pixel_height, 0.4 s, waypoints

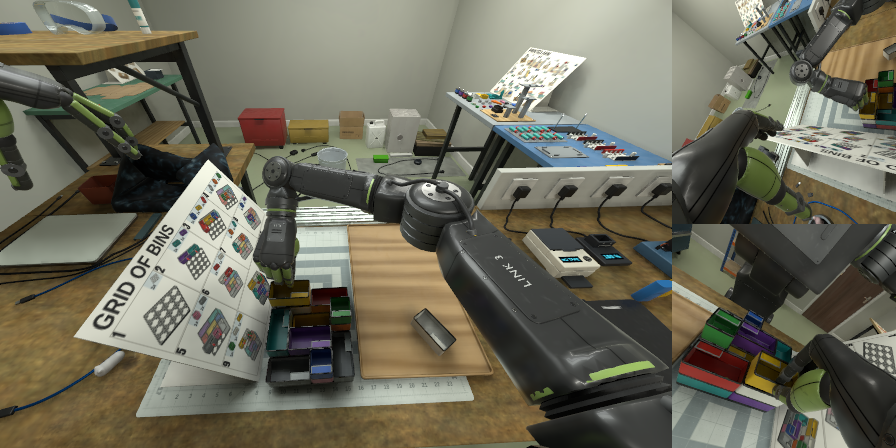R -98 423 263, 1 99 -16, -9 -16 -98, 0, tips 15 39 124, 17 52 126, 7 44 65, -10 42 57, -22 41 52. L -348 155 278, 0 100 0, -69 0 -72, 96, tips 15 12 123, 21 -106 124, 4 -106 125, -13 -107 122, -28 -104 102. Base. Camera 542, 0 69 72, 100 0 0

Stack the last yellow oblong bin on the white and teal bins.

R289281113t502508497i501493497m500500500r500500500l501500500 L080163387 B500500500
